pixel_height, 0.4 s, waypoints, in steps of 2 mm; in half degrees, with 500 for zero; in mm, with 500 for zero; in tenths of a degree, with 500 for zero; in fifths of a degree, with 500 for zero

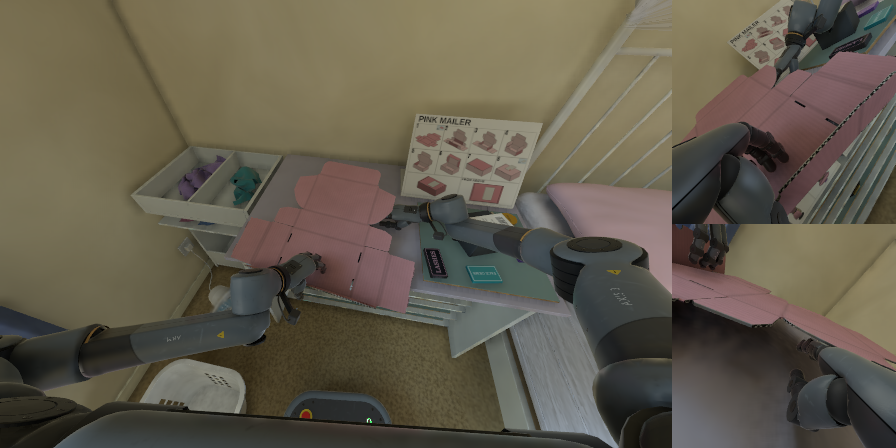R 186 608 518, -29 95 12, -88 -31 36, 49, tips 28 82 93, 33 142 96, 6 153 101, -22 144 97. L -72 572 298, 9 99 14, -54 17 -83, 75, tips 17 -1 124, 28 -92 125, 6 -92 124, -17 -92 121. Base. Head 3 48. Camera 1362, 0 74 67, 100 0 0

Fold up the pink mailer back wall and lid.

R387229377500500500501t501500499i500500501m500500500r500500500 L310279398499494501500t500500500i500500500m500500500r500500500 B500500500 E501500
